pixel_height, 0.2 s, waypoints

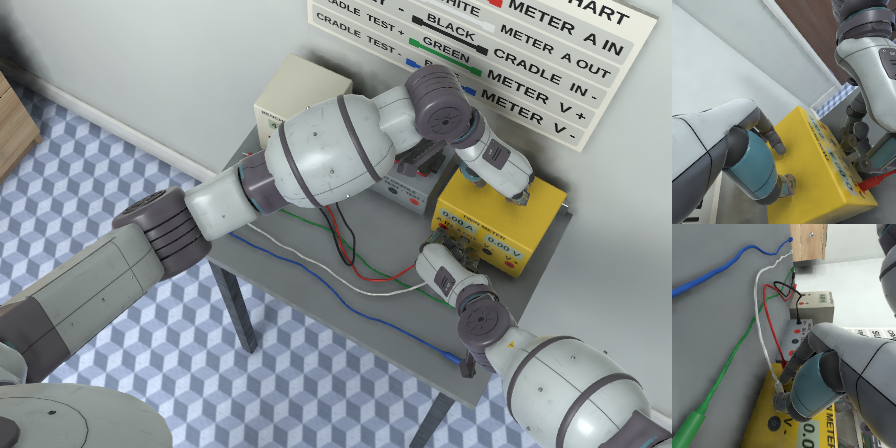R 218 1239 520, 41 62 67, -83 -5 56, 5, tips 22 40 153, 23 77 155, 9 54 91. L 268 1145 589, 14 96 23, -87 1 49, 19, tips 21 -32 152, 22 -88 154, 9 -54 91. Base. Camera 1290, 0 91 42, 100 0 0

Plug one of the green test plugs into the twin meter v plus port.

R458247067500501500501t499499501i500500500m500501502 L492189133500500502505t501504501i500500501m500500500 B500500500
